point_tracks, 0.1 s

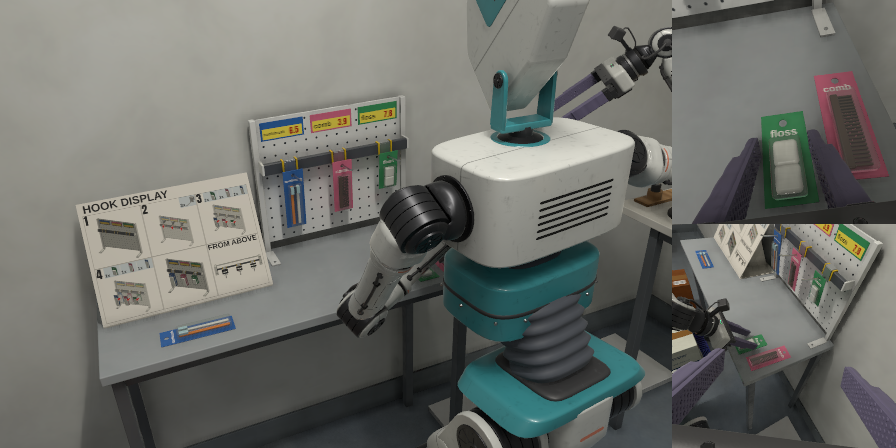R 524 -259 1358, -72 51 47, 22 -48 85, 128. L 224 96 1507, -21 36 91, 93 -20 30, 52. Base. Camera 804, -6 -89 -45
0: (603.8, 81.9, 1.302)
1: (559.8, 124.0, 1.296)
2: (552.9, 104.1, 1.421)
10: (437.2, 244.5, 1.398)
11: (432.2, 256.3, 1.518)
12: (407.9, 262.5, 1.496)
base: (0.000, 0.000, 0.000)

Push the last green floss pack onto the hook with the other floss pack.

10: (436.5, 247.5, 1.405)
11: (431.7, 259.0, 1.525)
12: (407.4, 265.2, 1.503)
